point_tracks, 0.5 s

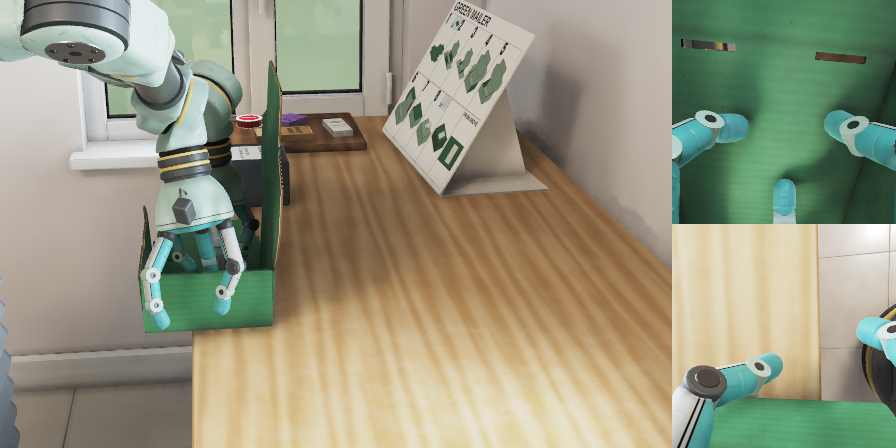R -144 93 1264, 19 98 6, -86 14 49, 87, tips 0 -10 147, 56 32 147, -69 42 148. L -165 58 1472, 1 94 34, 74 -24 63, 60, tips 0 40 146, 31 -18 145, -33 -19 145. Base. Camera 1355, 0 -94 -34
0: (191.1, 201.9, 1.256)
1: (249.2, 297.8, 1.238)
2: (175.4, 306.9, 1.290)
3: (0.000, -0.010, 0.147)
4: (0.056, 0.032, 0.147)
5: (-0.069, 0.042, 0.148)
10: (209.5, 181.8, 1.431)
11: (237.6, 258.0, 1.497)
12: (189.8, 273.6, 1.447)
13: (0.000, 0.040, 0.146)
14: (0.031, -0.018, 0.145)
15: (-0.033, -0.019, 0.145)
base: (0.000, 0.000, 0.000)

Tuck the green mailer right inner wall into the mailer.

0: (192.8, 199.2, 1.260)
1: (239.1, 298.2, 1.249)
2: (181.4, 301.1, 1.295)
3: (0.000, -0.010, 0.146)
4: (0.055, 0.032, 0.147)
5: (-0.054, 0.037, 0.153)
10: (208.9, 189.1, 1.436)
11: (238.9, 263.8, 1.506)
12: (185.1, 281.3, 1.448)
13: (0.000, 0.043, 0.146)
14: (0.037, -0.022, 0.146)
15: (-0.037, -0.021, 0.146)
